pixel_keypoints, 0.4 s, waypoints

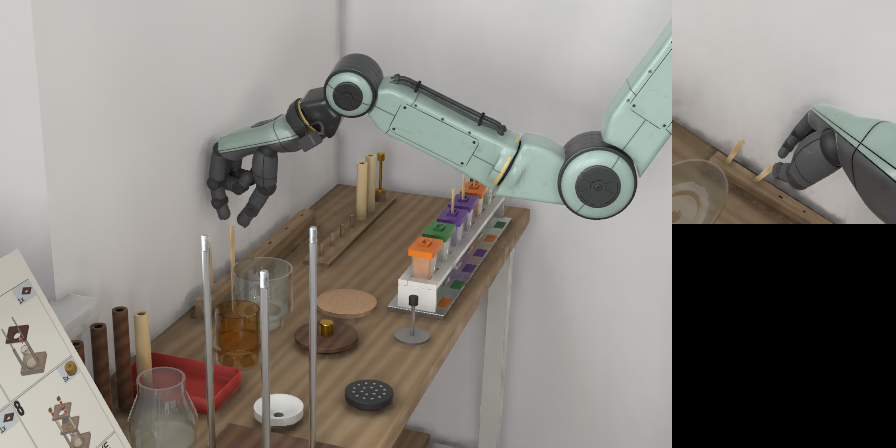R -145 -18 1603, -22 88 42, -91 -34 24, 1, tips 19 41 148, 21 71 150, 8 53 89, -14 48 80. Base. Camera 681, 1 -94 -35

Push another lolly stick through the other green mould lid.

R414367501406486501391476501t500500500i500500500m500500499r500500500 B500500500
